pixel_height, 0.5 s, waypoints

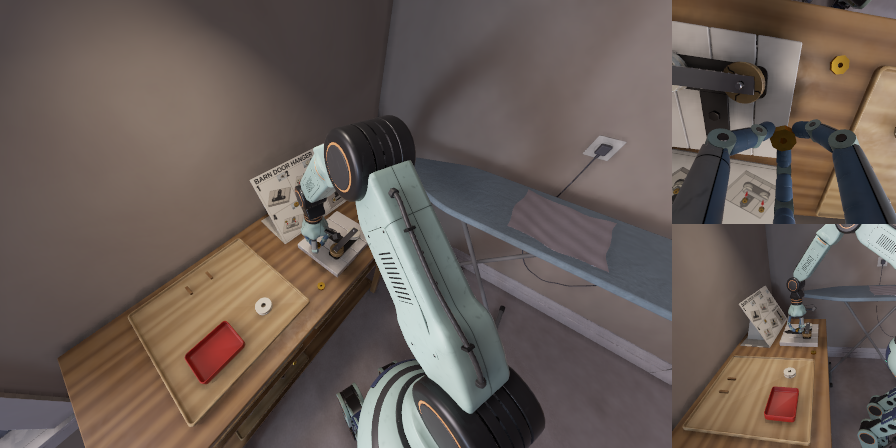R -71 683 491, 1 100 0, -89 1 -47, 23, tips 0 -20 146, 17 10 146, -17 10 146. Base. Camera 790, 0 75 66, 100 0 0

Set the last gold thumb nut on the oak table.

R301254094499534500485t500511495i486492493m511493495 B500500500
